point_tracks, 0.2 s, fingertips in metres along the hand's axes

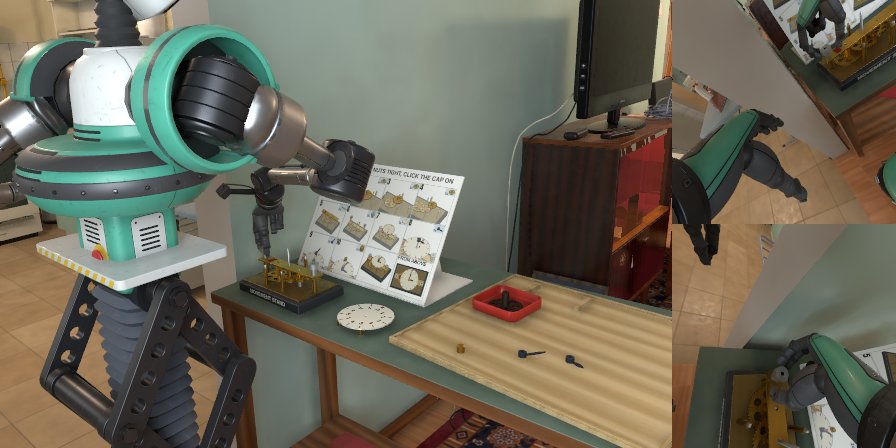R -173 56 1465, 7 96 29, -25 -26 93, 35, tips 14 21 125, 24 72 125, 6 72 125, -10 40 64, -22 39 58. L -432 49 1455, 4 95 29, -68 24 -69, 96, tips 15 12 123, 21 -106 124, 4 -106 125, -13 -107 122, -28 -104 102. Base. Camera 1390, -5 -96 -29
0: (258.7, 198.1, 1.431)
1: (265.4, 249.5, 1.439)
2: (262.3, 242.7, 1.491)
3 thumb: (0.014, 0.021, 0.125)
4 index: (0.024, 0.072, 0.125)
5 middle: (0.006, 0.072, 0.125)
6 ring: (-0.010, 0.040, 0.064)
7 little: (-0.022, 0.039, 0.058)
10: (148.8, 195.2, 1.419)
11: (133.6, 250.1, 1.414)
12: (176.3, 237.2, 1.495)
13 thumb: (0.015, 0.012, 0.123)
14 index: (0.021, -0.106, 0.124)
15 middle: (0.004, -0.106, 0.125)
16 ring: (-0.013, -0.107, 0.122)
17 little: (-0.028, -0.104, 0.102)
base: (0.000, 0.000, 0.000)

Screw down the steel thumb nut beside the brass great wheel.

0: (259.4, 197.7, 1.431)
1: (268.2, 247.9, 1.447)
2: (260.2, 243.4, 1.484)
3 thumb: (0.015, 0.027, 0.125)
4 index: (0.024, 0.067, 0.126)
5 middle: (0.007, 0.067, 0.125)
6 ring: (-0.010, 0.040, 0.066)
7 little: (-0.021, 0.039, 0.059)
